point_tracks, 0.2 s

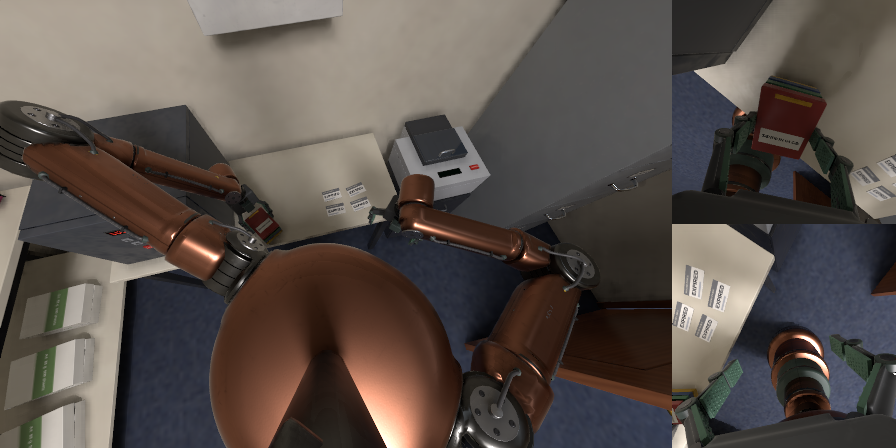R 189 26 774, 0 36 93, 86 48 -19, 138. L -316 -10 939, 17 51 84, 70 -66 26, 89. Camera 954, 0 -36 -93
0: (399.0, 217.1, 0.662)
1: (369.5, 219.5, 0.788)
2: (410.8, 241.9, 0.759)
10: (245.3, 204.0, 0.838)
11: (269.8, 212.2, 0.953)
12: (249.3, 229.4, 0.925)

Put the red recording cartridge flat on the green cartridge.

0: (399.1, 217.1, 0.662)
1: (369.6, 219.6, 0.788)
2: (410.9, 241.9, 0.759)
10: (245.8, 204.7, 0.844)
11: (269.4, 213.5, 0.958)
12: (250.6, 229.2, 0.932)
